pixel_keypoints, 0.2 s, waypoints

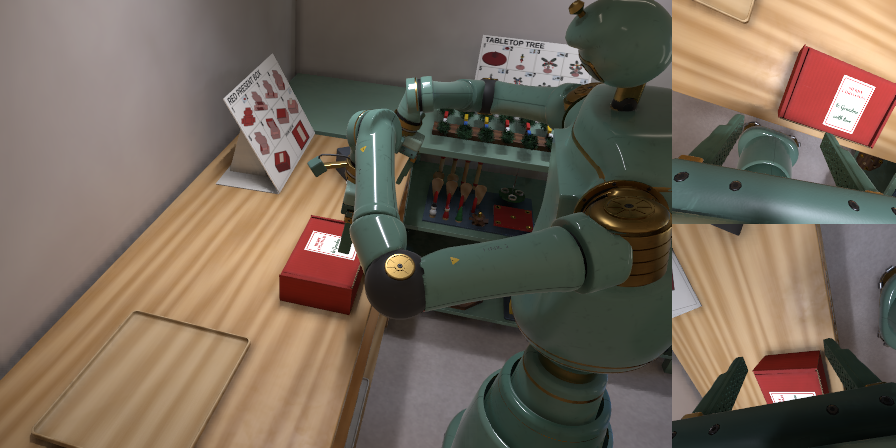R 111 -133 1298, -35 71 60, 89 46 -2, 90. L 22 12 1010, -20 78 59, 12 -58 80, 90. Base. Camera 1597, 5 -82 -56

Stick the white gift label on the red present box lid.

done
